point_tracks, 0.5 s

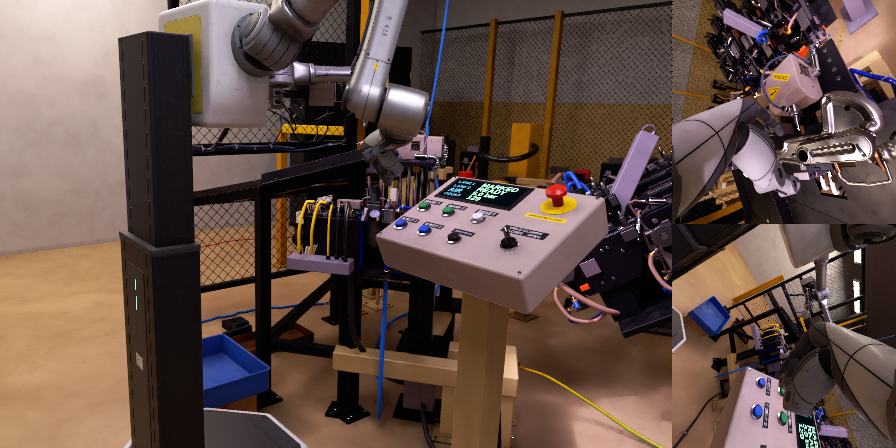R 108 -89 1148, 29 70 65, -50 -47 73, 0, tips 23 48 87, 19 52 135, 7 47 80, -11 43 71. L 158 -375 2179, -27 79 55, -96 -18 -21, 48, tips 11 -7 134, 16 -95 135, 6 -47 81, -11 -43 71. Camera 1234, 2 -98 -21
0: (373.1, 132.3, 1.070)
1: (390.6, 181.5, 1.141)
2: (385.0, 177.5, 1.155)
3: (0.023, 0.048, 0.087)
4: (0.019, 0.052, 0.135)
5: (0.007, 0.047, 0.080)
6: (-0.011, 0.043, 0.071)
10: (385.6, 98.2, 2.113)
11: (367.4, 124.4, 2.171)
12: (384.0, 128.3, 2.186)
13: (0.011, -0.007, 0.134)
14: (0.016, -0.095, 0.135)
15: (0.006, -0.047, 0.081)
16: (-0.011, -0.043, 0.071)

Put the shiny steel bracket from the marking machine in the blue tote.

0: (373.2, 132.4, 1.070)
1: (390.7, 181.6, 1.140)
2: (385.1, 177.5, 1.155)
4: (0.018, 0.052, 0.135)
5: (0.007, 0.047, 0.081)
10: (385.5, 98.7, 2.114)
11: (367.3, 124.8, 2.174)
12: (383.9, 128.6, 2.188)
14: (0.017, -0.095, 0.135)
16: (-0.011, -0.043, 0.072)
